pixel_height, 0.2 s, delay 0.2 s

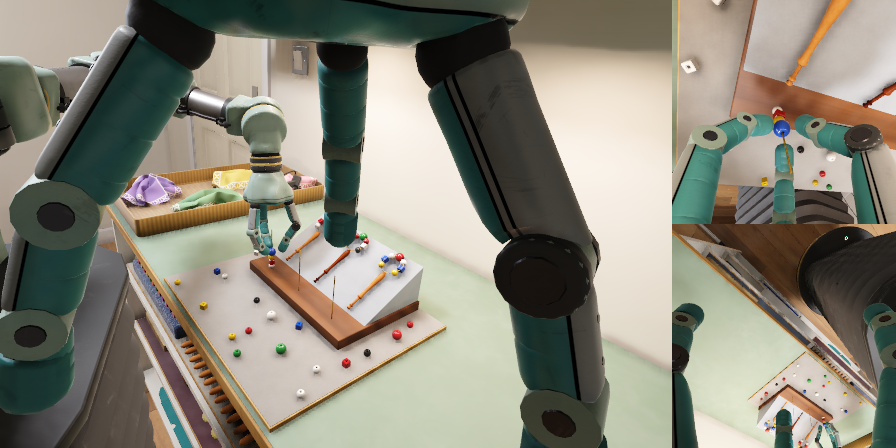R -3 88 116, 0 100 0, -79 0 62, 142, tips 0 -82 147, 71 41 147, -71 41 147. L -104 368 702, 9 98 -15, 100 -9 -3, 23, tips 0 20 146, 17 -10 146, -17 -10 146. Base. Camera 448, 3 41 91, 100 -7 0

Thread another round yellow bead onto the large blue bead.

R310313360500500500500 L271226120500500500501t500500500i500500500m500500500 B500500500
